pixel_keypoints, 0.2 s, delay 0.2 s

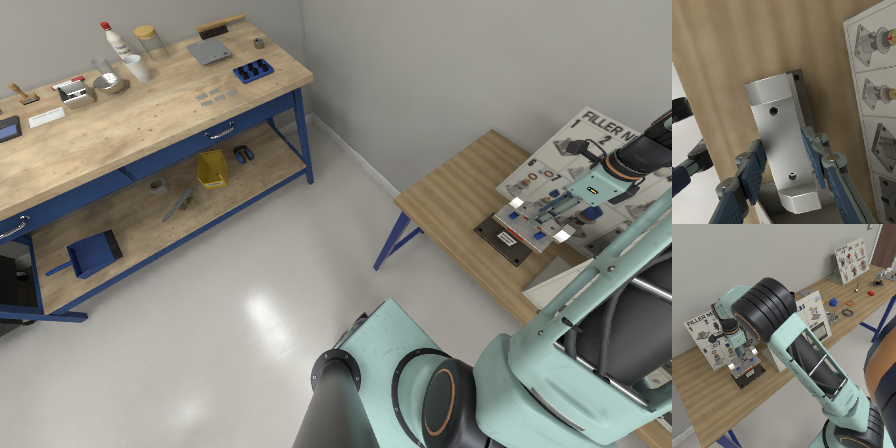R 545 -23 591, 0 45 89, 79 -55 27, 44. Base. Head 49 63. Camera 670, 0 -45 -89

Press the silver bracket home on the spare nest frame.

R747448509697495511707480505 B500500500
